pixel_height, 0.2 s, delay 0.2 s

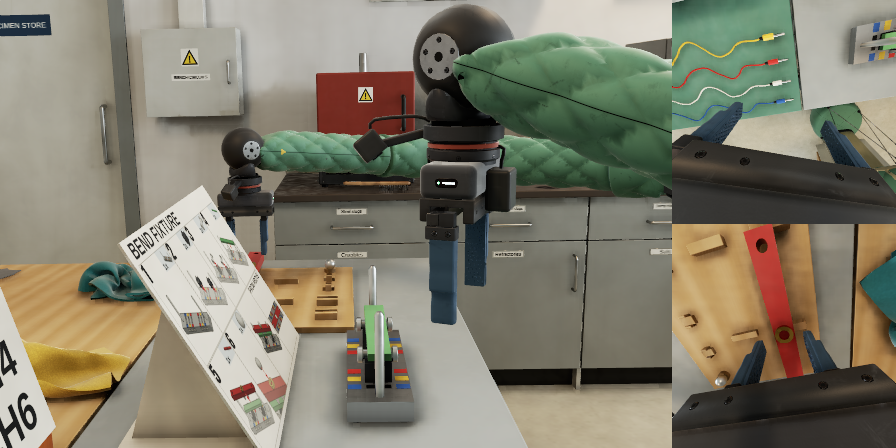R -189 331 1407, 1 100 0, -100 1 1, 53. L 111 187 613, 0 100 0, 40 0 92, 110. Camera 420, 0 20 98, 100 2 0

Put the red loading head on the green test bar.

R247252080500500501500 L460289233
